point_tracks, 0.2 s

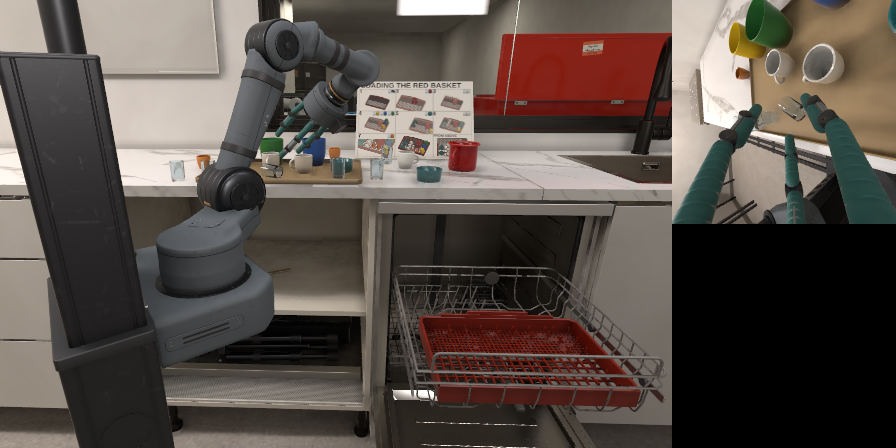R -132 -218 1106, -64 48 60, 74 17 65, 69. Base. Camera 958, 0 -94 -33
0: (313.5, 116.1, 1.034)
1: (273.5, 139.0, 1.078)
2: (299.9, 148.6, 1.135)
base: (0.000, 0.000, 0.000)

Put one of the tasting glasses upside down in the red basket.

0: (312.0, 118.3, 1.036)
1: (272.2, 141.1, 1.080)
2: (298.5, 150.6, 1.137)
